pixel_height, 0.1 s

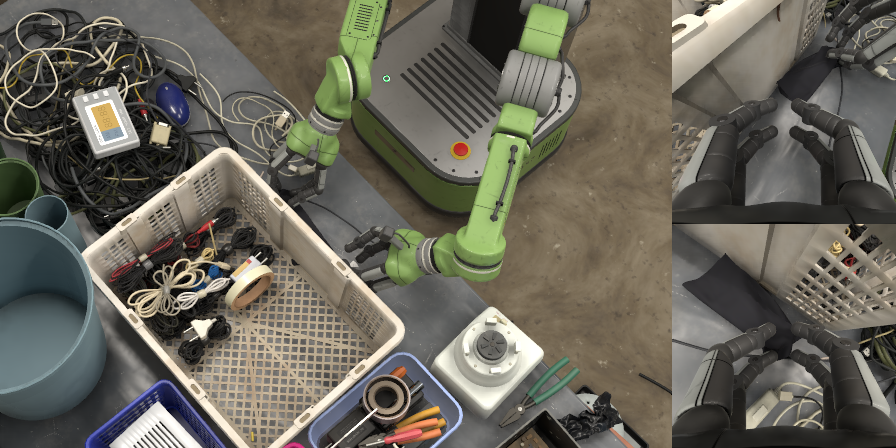R -71 1763 852, -44 74 -51, -90 -33 29, 16, tips 18 -16 146, 18 16 147, -18 16 147, -18 -16 146. L 52 1738 708, -76 62 19, 29 6 96, 14, tips 18 15 147, 18 -15 146, -18 -15 147, -18 15 147. Camera 1795, 1 91 41, 100 -1 0

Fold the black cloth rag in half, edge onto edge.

R285192030501500500499t500500500i500500500m500500500r500499501 L354260057t500501500i500499500m500500500r500499500
